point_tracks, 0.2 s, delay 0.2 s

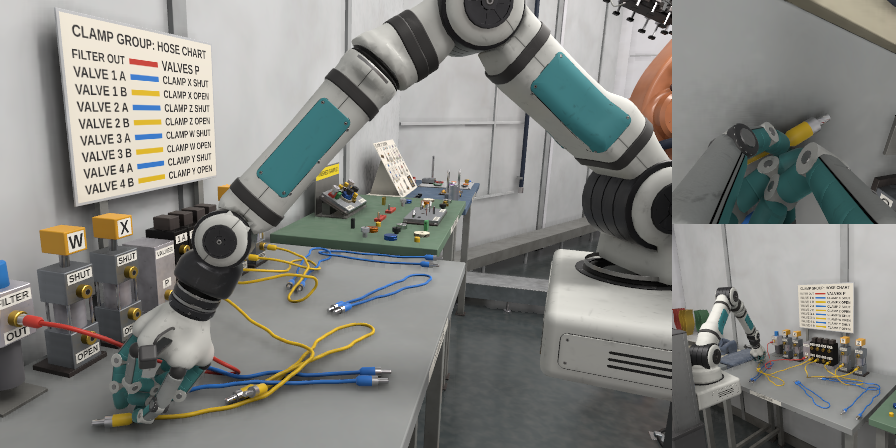R -252 239 648, -46 88 8, -49 -33 80, 12, tips 0 -6 142, -20 7 93, 16 21 146, -6 7 148, 12 4 124. Base. Camera 393, 1 -98 -22
0: (178.9, 328.3, 0.638)
1: (140.4, 417.6, 0.635)
2: (135.9, 401.8, 0.661)
3: (0.000, -0.006, 0.142)
4: (-0.020, 0.007, 0.093)
5: (0.016, 0.021, 0.146)
6: (-0.006, 0.007, 0.148)
7: (0.012, 0.004, 0.124)
base: (0.000, 0.000, 0.000)

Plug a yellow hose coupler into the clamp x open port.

0: (178.9, 329.4, 0.638)
1: (140.5, 418.6, 0.636)
2: (136.1, 403.2, 0.661)
3: (0.000, -0.008, 0.141)
4: (-0.020, 0.007, 0.094)
6: (-0.008, 0.008, 0.146)
7: (0.013, 0.004, 0.124)
